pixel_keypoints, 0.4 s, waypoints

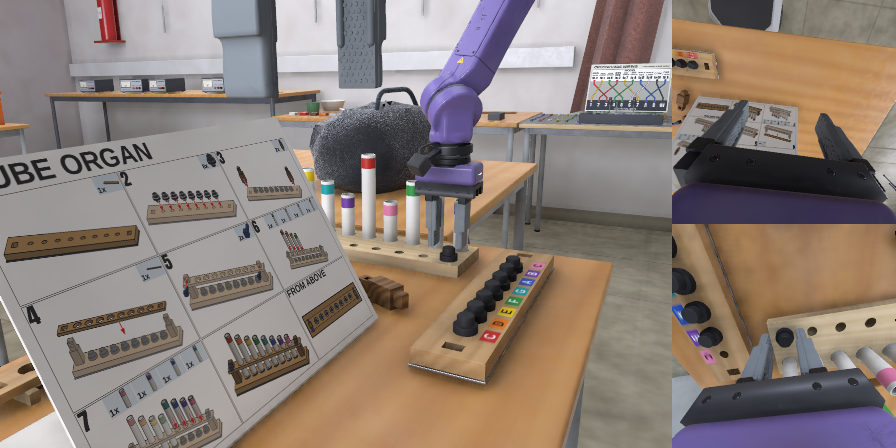R 178 23 917, 3 96 27, -87 -11 48, 34. L -14 -87 327, 3 96 27, -56 24 -80, 94. Base. Camera 330, -2 -96 -27

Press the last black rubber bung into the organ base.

R612423508 L467066500408275500527269500 B500500500
